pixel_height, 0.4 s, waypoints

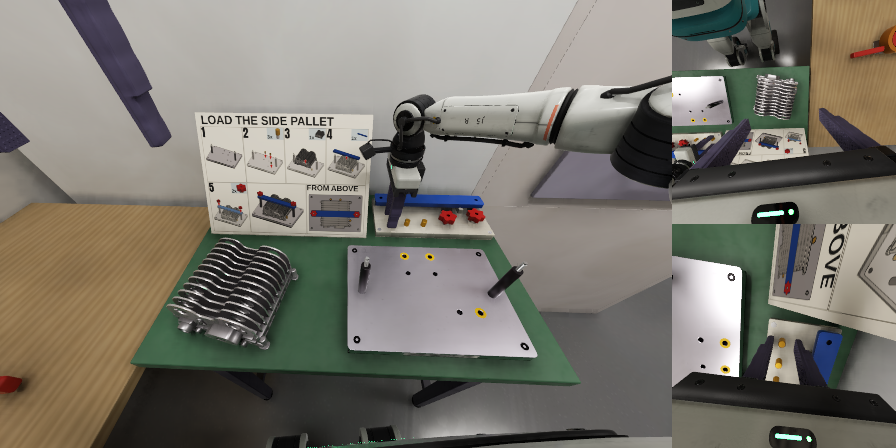R 147 416 429, 0 100 0, 3 0 100, 38. L -245 93 212, 0 100 0, -100 0 -7, 128. Base. Head -4 46. Camera 461, 0 72 70, 100 0 0

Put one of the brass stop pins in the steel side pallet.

R390218038500500500462 L078132368 B500500500
